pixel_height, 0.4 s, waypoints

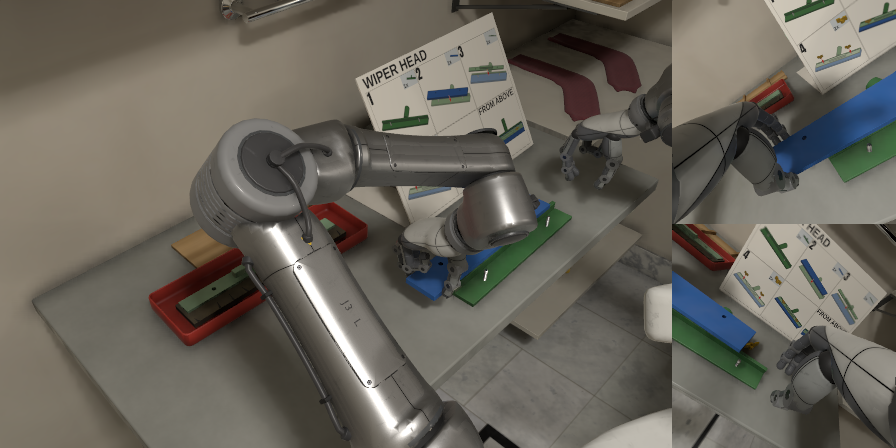R 443 660 944, 0 100 0, -71 1 71, 34, tips 14 26 134, 25 76 136, 7 76 135, -11 43 71. L 135 683 710, 3 100 3, 71 0 -70, 51, tips 13 -17 134, 26 -84 135, 7 -84 135, -11 -47 60. Base. Camera 752, -1 63 78, 100 2 0

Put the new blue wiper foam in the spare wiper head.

R585176092500500500501t500500500m500500500r500501500 L471269068501500499485t502465491i498518496m499518495r500501500 B500500500
